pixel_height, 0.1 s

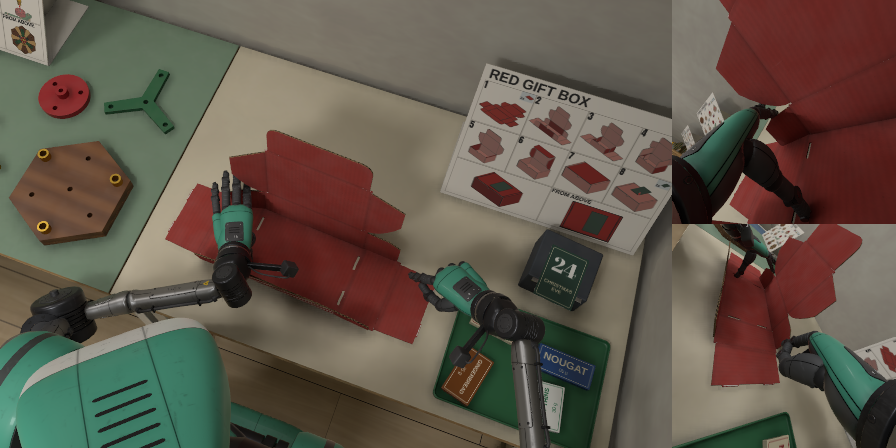R 218 1144 350, -10 98 16, -61 -19 77, 0, tips 33 79 95, 28 105 124, 5 40 65, -10 37 62, -22 37 56. L -155 1189 519, -3 90 43, 8 43 -90, 96, tips 15 31 113, 21 -124 115, 4 -154 101, -17 -145 98, -39 -123 85. Base. Camera 1226, 2 92 40, 100 -2 0

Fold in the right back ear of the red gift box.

R439283068499489502500t499500499i500505497m500500499r500501496l500500499 L246222021505499502500t504497502i501500500m500497495r500500500l500500500
